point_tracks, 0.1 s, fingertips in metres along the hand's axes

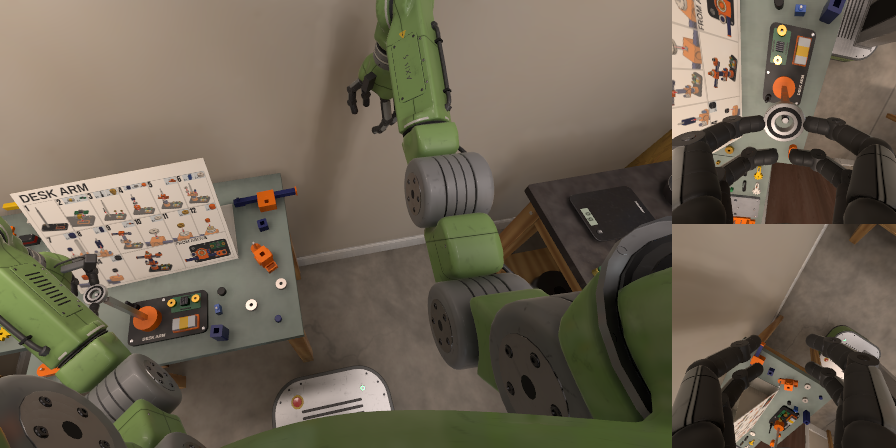R 80 -248 741, -11 38 92, 67 71 -21, 49, tips 19 -33 146, 18 32 147, -18 33 147, -18 -34 147. L -496 149 650, -1 50 87, 34 82 -47, 36, tips 18 26 131, 18 -26 131, -18 -13 127, -18 13 127. Base. Camera 862, 0 -49 -87
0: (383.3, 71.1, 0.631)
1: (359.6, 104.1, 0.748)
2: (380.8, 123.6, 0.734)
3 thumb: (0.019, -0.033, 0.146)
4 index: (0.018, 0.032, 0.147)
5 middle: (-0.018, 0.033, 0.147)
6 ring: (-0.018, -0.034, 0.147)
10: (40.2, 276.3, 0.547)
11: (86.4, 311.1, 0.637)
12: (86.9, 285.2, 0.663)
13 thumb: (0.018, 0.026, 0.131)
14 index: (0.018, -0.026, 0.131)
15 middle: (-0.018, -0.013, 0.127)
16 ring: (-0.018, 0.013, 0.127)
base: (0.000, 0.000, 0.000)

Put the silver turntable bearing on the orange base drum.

0: (383.4, 71.3, 0.631)
1: (359.6, 104.2, 0.748)
2: (380.9, 123.8, 0.734)
4 index: (0.018, 0.033, 0.147)
5 middle: (-0.018, 0.033, 0.146)
6 ring: (-0.018, -0.033, 0.146)
10: (47.0, 279.3, 0.559)
11: (90.8, 309.4, 0.654)
12: (91.0, 290.7, 0.673)
13 thumb: (0.018, 0.017, 0.128)
14 index: (0.019, -0.014, 0.126)
15 middle: (-0.018, -0.014, 0.127)
16 ring: (-0.018, 0.015, 0.128)
